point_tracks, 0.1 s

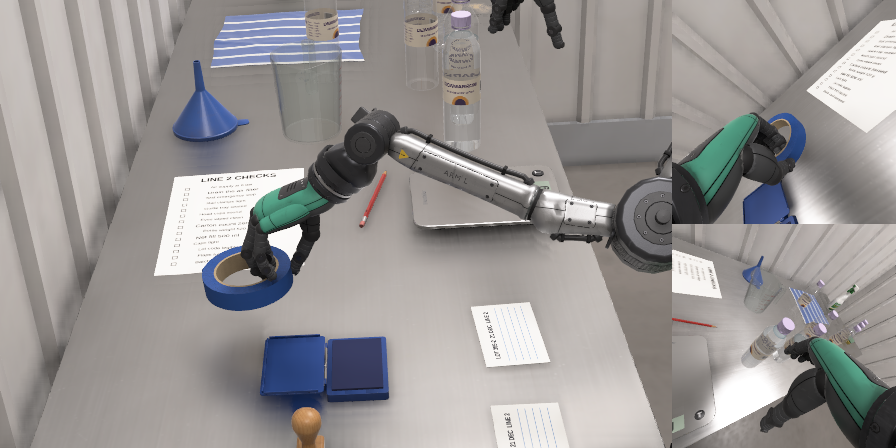R 288 -290 1699, 7 86 50, -70 -32 64, 96, tips 15 -12 123, 21 106 124, 4 106 125, -13 107 122, -28 104 102. L -65 51 1407, -3 86 51, 99 9 -10, 9, tips 16 -35 124, 17 -61 125, 3 -58 126, -13 -64 121, -28 -55 109. Camera 827, -7 -86 -50
0: (526.5, -46.1, 1.639)
1: (556.6, 39.8, 1.662)
2: (494.8, 23.9, 1.736)
3: (0.015, -0.012, 0.123)
4: (0.021, 0.106, 0.124)
5: (0.004, 0.106, 0.125)
6: (-0.013, 0.107, 0.122)
7: (-0.028, 0.104, 0.102)
10: (283.8, 179.2, 1.346)
11: (294.8, 264.4, 1.405)
12: (271.8, 262.2, 1.408)
13: (0.016, -0.035, 0.124)
14: (0.017, -0.061, 0.125)
15: (0.003, -0.058, 0.126)
16: (-0.013, -0.064, 0.121)
17: (-0.028, -0.055, 0.109)

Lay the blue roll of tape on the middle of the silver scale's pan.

0: (526.8, -46.2, 1.639)
1: (556.9, 39.8, 1.662)
2: (495.0, 23.8, 1.736)
10: (314.7, 161.2, 1.365)
11: (320.8, 245.5, 1.425)
12: (305.9, 242.7, 1.430)
13: (0.017, -0.065, 0.110)
14: (0.020, -0.040, 0.117)
15: (0.005, -0.047, 0.120)
16: (-0.013, -0.063, 0.121)
